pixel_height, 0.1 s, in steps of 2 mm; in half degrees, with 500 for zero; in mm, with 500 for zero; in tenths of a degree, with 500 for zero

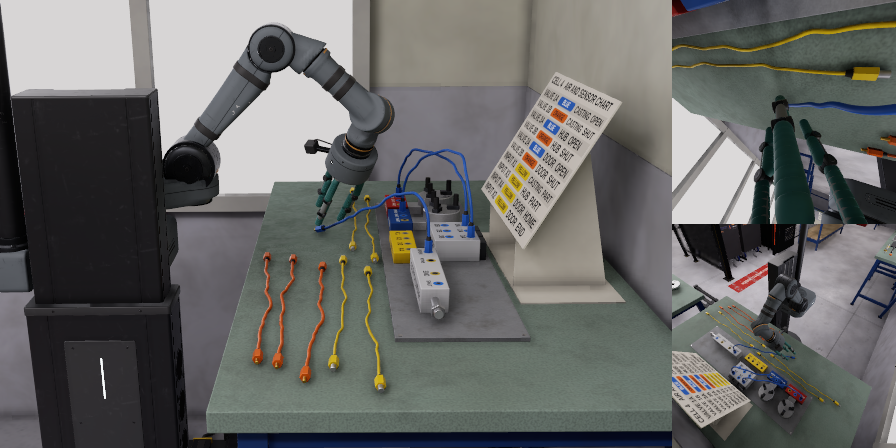R -23 526 1812, -32 83 46, 47 56 -68, 52. Base. Camera 1444, 0 29 96, 100 1 0

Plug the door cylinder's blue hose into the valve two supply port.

R324214455507497505476 B500500500
